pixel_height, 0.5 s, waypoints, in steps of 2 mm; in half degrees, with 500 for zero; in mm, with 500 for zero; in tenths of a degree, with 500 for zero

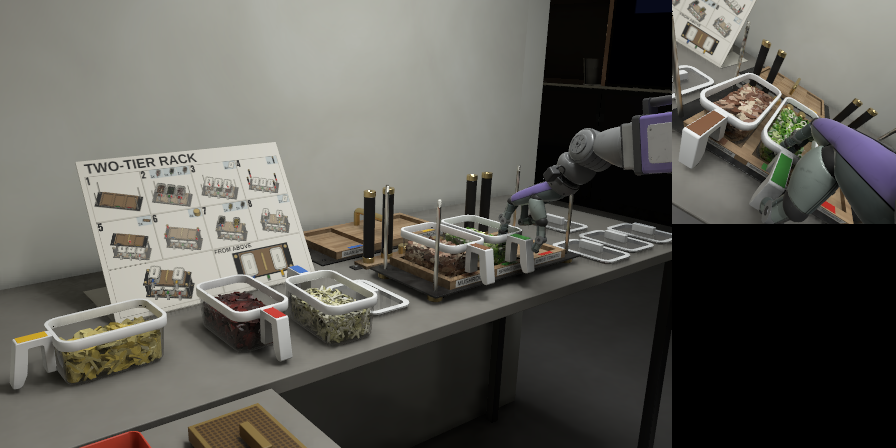R 370 383 1252, -14 99 -9, -57 -1 82, 69, tips 15 5 122, 24 89 123, 7 89 123, -8 29 71, -17 31 64. Base. Camera 1274, 0 27 96, 100 0 0

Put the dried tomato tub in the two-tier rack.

R515216470500500500498t500501499i500500500m500500500r499502506l500501504
